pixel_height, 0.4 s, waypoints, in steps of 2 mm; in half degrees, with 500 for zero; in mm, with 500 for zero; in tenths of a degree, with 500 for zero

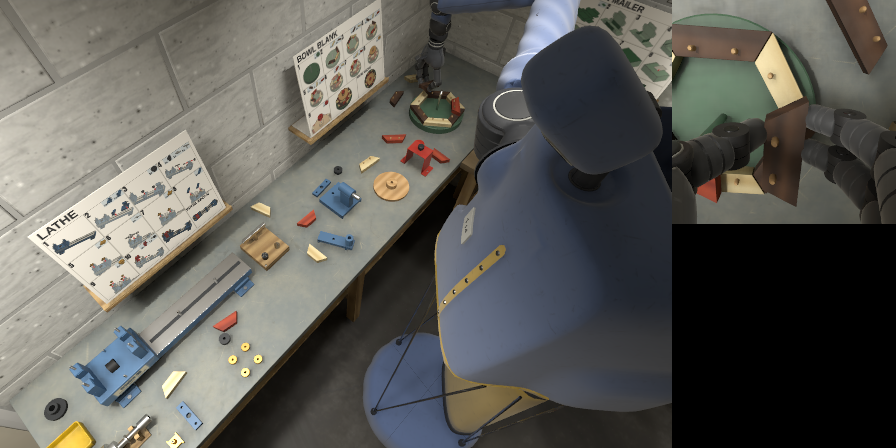R 381 1139 1416, 1 100 -1, -41 1 91, 25, tips 0 -24 175, 15 24 177, -15 24 177. Base. Camera 2106, 0 84 54, 100 0 0

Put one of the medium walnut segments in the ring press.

R426089470501500500485t500526488i500479492m500479492 B500500500
